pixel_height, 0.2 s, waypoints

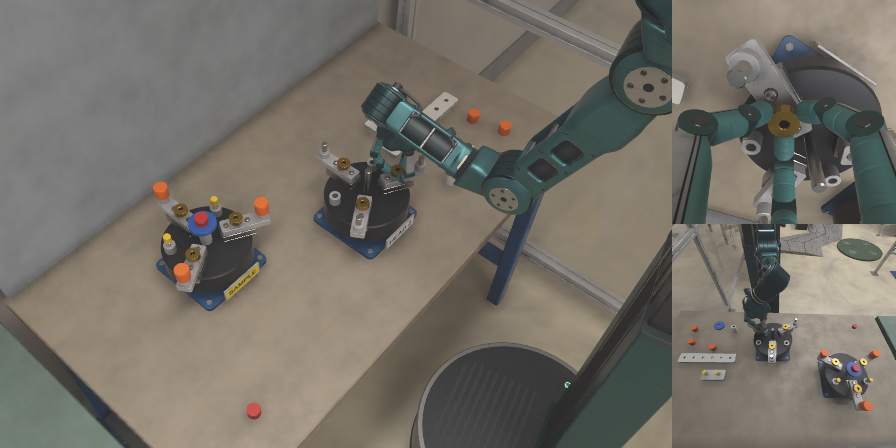R 139 1084 965, 0 100 0, -64 0 -77, 22, tips 0 -20 152, 17 10 152, -16 9 152. Camera 1221, 1 80 60, 100 -1 0

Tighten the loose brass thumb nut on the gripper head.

R397168137500499500486t500511495i485490492m515491492
